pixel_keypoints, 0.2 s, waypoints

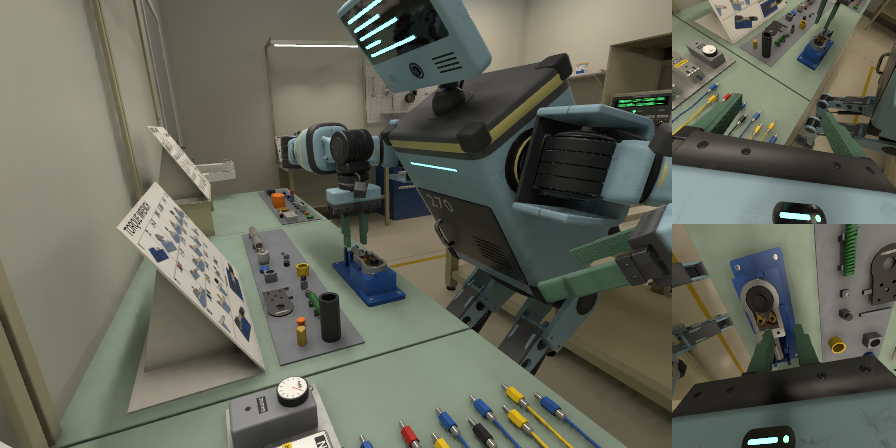R 44 36 776, 5 95 30, -94 15 -31, 28. L 263 52 382, -54 41 74, 72 -23 65, 110. Base. Camera 368, -6 -96 -28

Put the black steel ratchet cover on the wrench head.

R502448485515523490492529486 L867502500 B500500500
